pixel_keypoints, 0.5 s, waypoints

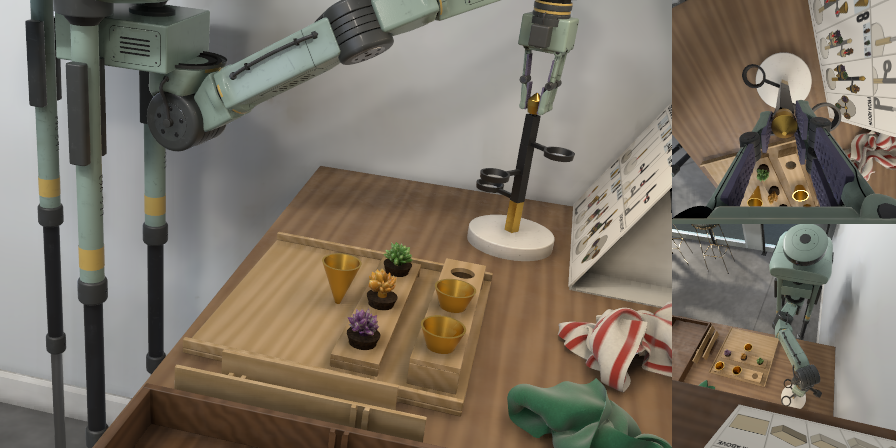R 353 -218 1484, -8 92 39, 84 28 -47, 25. Base. Camera 619, 9 -92 -39

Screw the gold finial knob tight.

R710213499688311502705319498
